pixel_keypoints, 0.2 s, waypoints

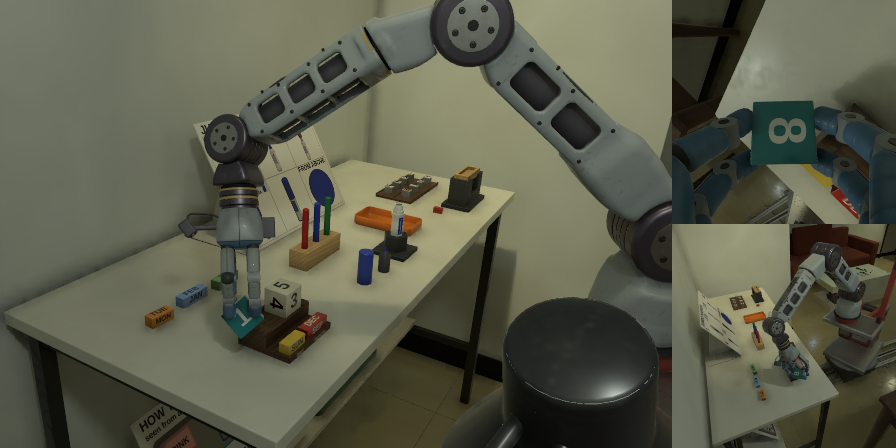R -140 125 868, 5 100 -8, -14 8 99, 40, tips 18 -28 146, 18 28 146, -18 28 146, -18 -28 146. Base. Camera 536, 5 -93 -37

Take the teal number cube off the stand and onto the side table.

R395510495399630501405628484t500508498i500487497m500487497r500514496 B500500500
